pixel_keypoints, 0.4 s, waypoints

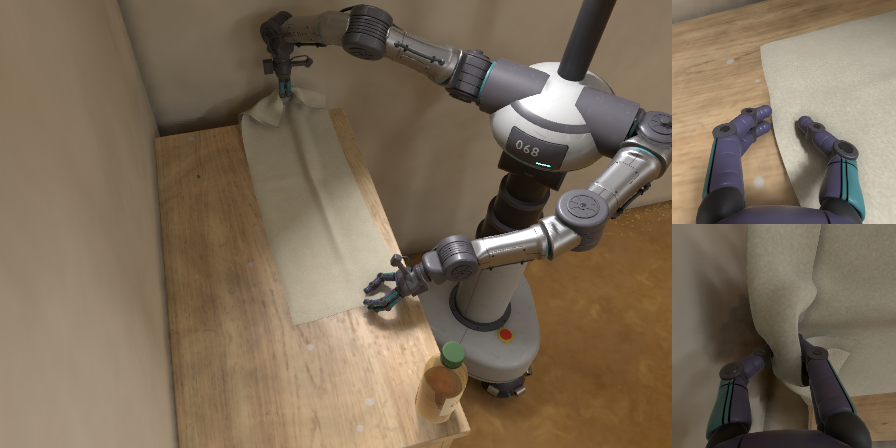R -122 -307 1358, 0 62 78, 24 76 -60, 0, tips 0 -9 95, 8 -2 97, -8 -1 95. L 62 132 1041, -86 42 29, -5 -63 77, 22, tips 0 17 96, 8 -15 97, -8 -16 97. Camera 1790, 0 -62 -78

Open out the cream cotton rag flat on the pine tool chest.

R444246507t500500498i500509499m500510500 L592569501532598499534620503t500499500i500500500m500500501
